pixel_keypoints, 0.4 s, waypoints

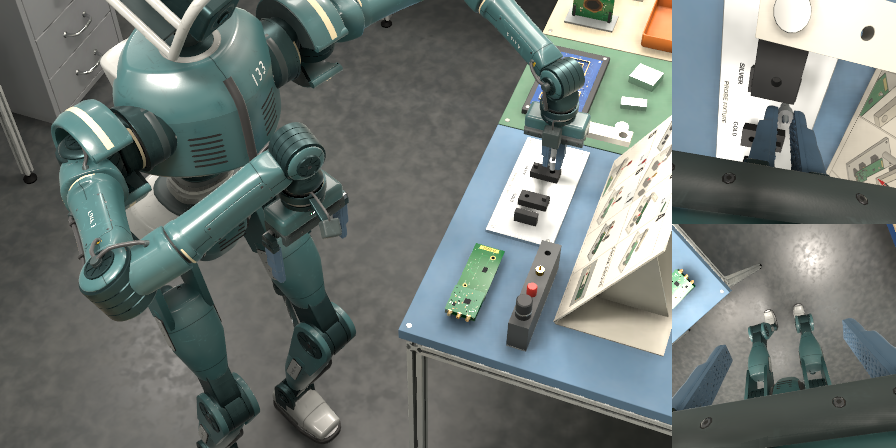R -39 40 1612, 6 66 75, -74 53 -40, 110. L 413 -120 2071, 7 65 75, 91 26 -31, 14. Base. Camera 2427, -6 -66 -75

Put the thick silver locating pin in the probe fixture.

R466457500 L718338510721409510707403509 B500500500
